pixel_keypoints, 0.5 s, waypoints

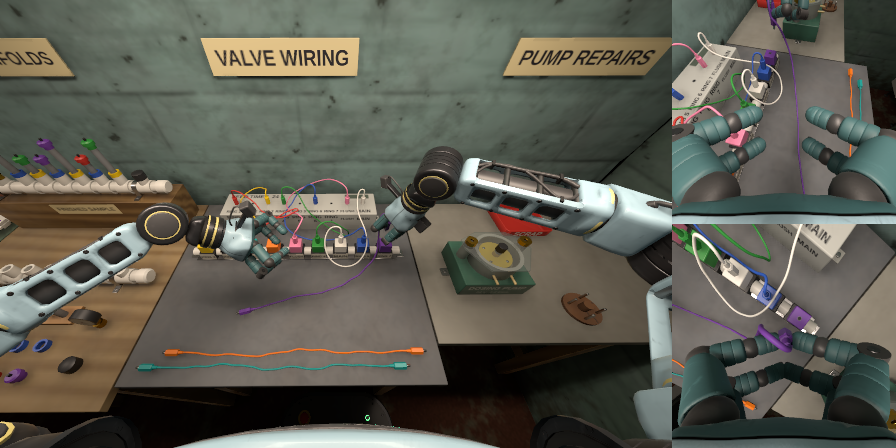R 136 20 564, -15 47 87, 81 -44 38, 5, tips 19 -9 106, 19 13 108, -19 4 109, -19 -4 109. L -110 51 496, 80 24 55, 22 73 -64, 37, tips 19 27 111, 19 -27 111, -19 -26 111, -19 27 111. Base. Head 0 49. Camera 589, 0 -66 -75

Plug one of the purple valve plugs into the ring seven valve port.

R574500611553531597558528589t500515487i500478476m500476471r500524470 L401484474449536511446503518t500501500i500500500m500500500r500500500 B500500500
